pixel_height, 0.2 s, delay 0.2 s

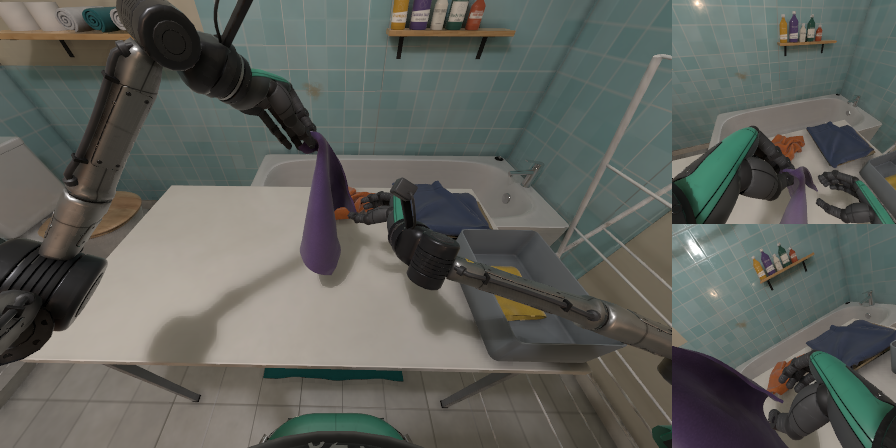R 54 334 386, -70 46 55, 61 -1 79, 38, tips 15 20 124, 21 74 125, 4 73 125, -12 74 122, -28 76 109. L -44 176 391, 57 82 -1, -1 -1 -100, 0, tips 13 -38 125, 22 -48 125, 5 -48 126, -12 -47 122, -28 -48 109. Base. Head 0 41. Camera 574, 0 70 71, 100 0 0

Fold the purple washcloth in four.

R351206230500501500499t500500500m500501500r500500500l500500500 L310136399t508455473i496524486m501513492r500499500l500499500 B500500500
